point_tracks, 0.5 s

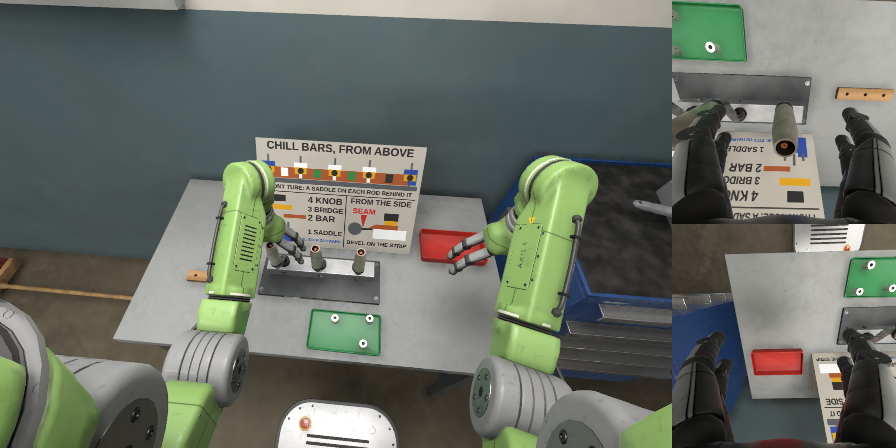R 326 88 663, 0 57 82, -100 -7 5, 126, tips 18 -74 147, 18 74 147, -18 74 147, -18 -74 147. L -159 69 774, 0 57 82, -100 -7 5, 126, tips 18 73 147, 18 -73 147, -18 -73 147, -18 73 147. Base. Head 5 55. Camera 1636, 0 -57 -82
0: (513.1, 233.6, 0.565)
1: (521.7, 266.8, 0.659)
2: (452.2, 261.5, 0.667)
3: (0.018, -0.074, 0.147)
4: (0.018, 0.074, 0.147)
5: (-0.018, 0.074, 0.147)
6: (-0.018, -0.074, 0.147)
10: (262.1, 223.1, 0.675)
11: (242.9, 248.5, 0.777)
12: (300.5, 252.5, 0.770)
13: (0.018, 0.073, 0.147)
14: (0.018, -0.073, 0.147)
15: (-0.018, -0.073, 0.147)
16: (-0.018, 0.073, 0.147)
base: (0.000, 0.000, 0.000)
head: (0.087, 0.960)

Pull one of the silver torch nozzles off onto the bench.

0: (513.1, 233.6, 0.564)
1: (521.7, 266.7, 0.659)
2: (452.1, 261.5, 0.666)
10: (262.0, 220.0, 0.677)
11: (246.1, 245.9, 0.779)
12: (296.9, 249.5, 0.773)
13: (0.018, 0.061, 0.147)
14: (0.018, -0.061, 0.147)
15: (-0.018, -0.061, 0.147)
16: (-0.018, 0.062, 0.147)
head: (0.089, 0.960)
